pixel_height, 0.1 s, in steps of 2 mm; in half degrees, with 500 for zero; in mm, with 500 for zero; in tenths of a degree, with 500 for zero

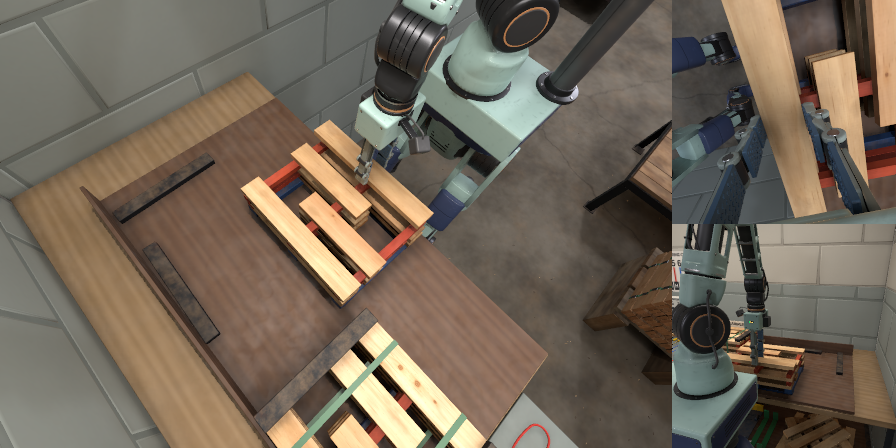R 122 565 389, 1 100 1, -72 1 -69, 44. Base. Camera 1535, 8 91 42, 100 -8 0

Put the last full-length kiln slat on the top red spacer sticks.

R371169482500500500491 B500500500
